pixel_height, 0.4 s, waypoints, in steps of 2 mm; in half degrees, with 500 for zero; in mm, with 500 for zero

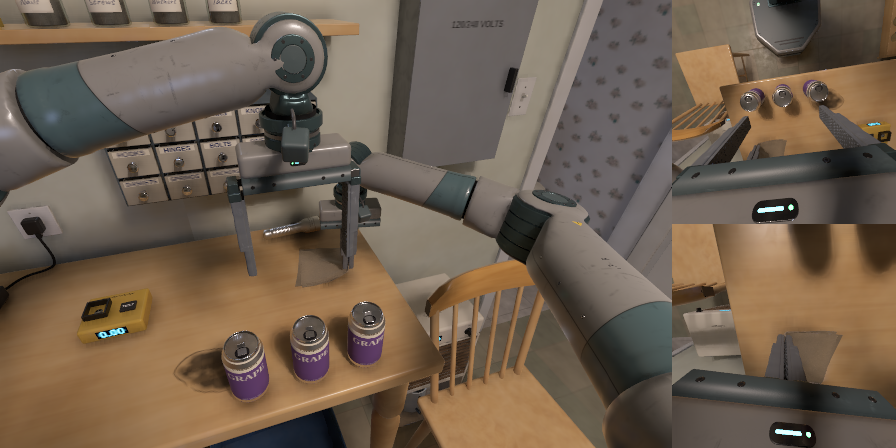R 28 524 619, -1 100 4, -99 0 -11, 3. L -50 304 374, 0 100 0, -95 0 -30, 128. Camera 1458, 0 56 83, 100 0 0

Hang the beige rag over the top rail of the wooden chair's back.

R361200553516486503497 L300254577500500500500
